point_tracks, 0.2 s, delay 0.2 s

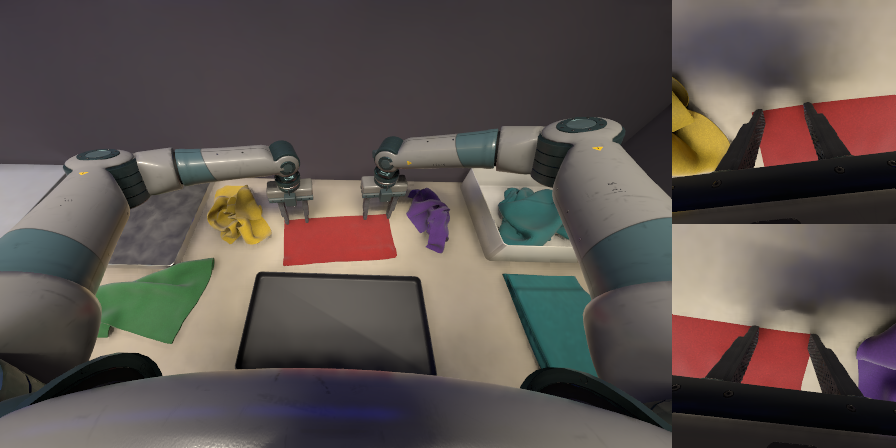R 141 -32 829, 0 56 83, 100 -5 4, 70. L -133 -17 819, 0 57 82, 99 -9 6, 55. Base. Camera 680, 0 -57 -83
0: (381.3, 190.2, 0.730)
1: (362.8, 214.4, 0.828)
2: (388.7, 213.1, 0.831)
10: (290.6, 194.6, 0.721)
11: (307.0, 217.2, 0.822)
12: (284.8, 219.0, 0.817)
base: (0.000, 0.000, 0.000)

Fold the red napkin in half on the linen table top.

0: (383.9, 180.4, 0.694)
1: (364.2, 206.4, 0.793)
2: (391.4, 205.6, 0.795)
10: (287.7, 185.6, 0.688)
11: (306.1, 210.7, 0.787)
12: (281.8, 211.4, 0.787)
